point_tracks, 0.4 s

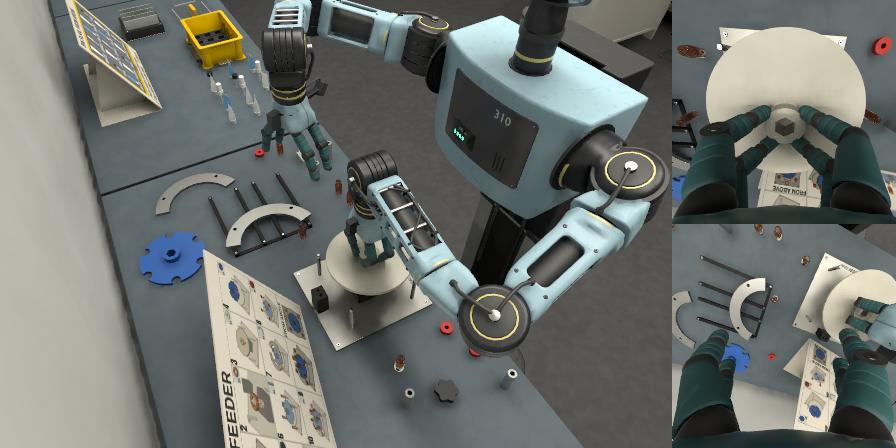R -79 -135 913, 2 65 76, 76 48 -43, 112, tips 19 -66 131, 19 66 131, -19 66 131, -19 -66 131. L 65 59 954, 2 66 75, 51 65 -57, 26, tips 19 22 130, 19 -20 131, -19 -13 130, -19 16 130. Base. Camera 1753, -2 -65 -76
0: (289.4, 101.9, 0.822)
1: (271.4, 140.4, 0.941)
2: (319.9, 168.5, 0.884)
3: (0.019, -0.066, 0.131)
4: (0.019, 0.066, 0.131)
5: (-0.019, 0.066, 0.131)
6: (-0.019, -0.066, 0.131)
10: (369.0, 212.4, 0.864)
11: (373.0, 259.6, 0.941)
12: (360.7, 244.2, 0.968)
13: (0.019, 0.022, 0.130)
14: (0.019, -0.020, 0.131)
15: (-0.019, -0.013, 0.130)
16: (-0.019, 0.016, 0.130)
base: (0.000, 0.000, 0.000)

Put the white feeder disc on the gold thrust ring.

0: (289.6, 101.9, 0.822)
1: (271.5, 140.4, 0.941)
2: (320.1, 168.6, 0.884)
10: (367.0, 210.8, 0.869)
11: (369.0, 255.2, 0.951)
12: (360.7, 244.8, 0.969)
13: (0.018, 0.006, 0.124)
14: (0.020, 0.007, 0.118)
15: (-0.018, 0.005, 0.121)
16: (-0.018, -0.003, 0.122)
